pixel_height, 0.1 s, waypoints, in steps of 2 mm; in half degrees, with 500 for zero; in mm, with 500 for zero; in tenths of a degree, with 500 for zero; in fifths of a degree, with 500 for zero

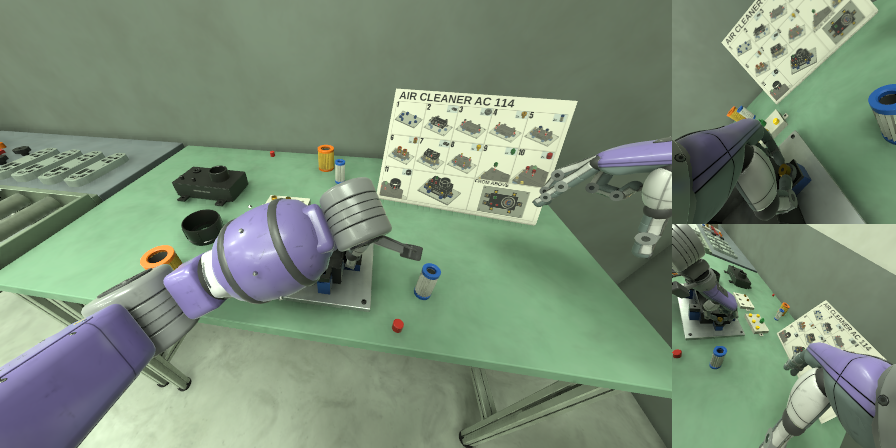R 350 215 252, 0 100 -1, -43 1 90, 96, tips 15 -12 123, 23 106 124, 6 106 125, -10 41 66. L 34 368 327, -14 99 6, -24 3 -97, 8, tips 18 -30 107, 18 -62 108, 7 -45 63, -10 -43 56. Base. Head 0 41. Camera 1267, 0 66 75, 100 0 0

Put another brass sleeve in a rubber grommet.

R587219526500501500500t500500500i500499501m500500500r500500499 L352253449500499499507t499505500i499495499m500501506r500502506 B499500500 E501496
